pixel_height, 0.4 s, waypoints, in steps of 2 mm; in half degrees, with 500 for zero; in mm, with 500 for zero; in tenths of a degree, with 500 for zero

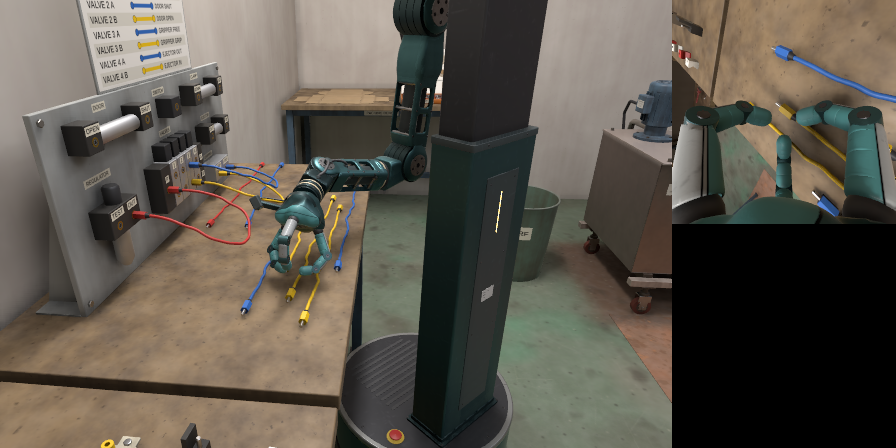R -94 448 759, -18 75 -63, 20 66 73, 32, tips 0 -24 136, 21 12 137, -21 12 136. Base. Camera 1290, -1 42 91, 100 2 0

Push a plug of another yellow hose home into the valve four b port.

R287292407522485496499t500500500i500500500m500500500 B500500500
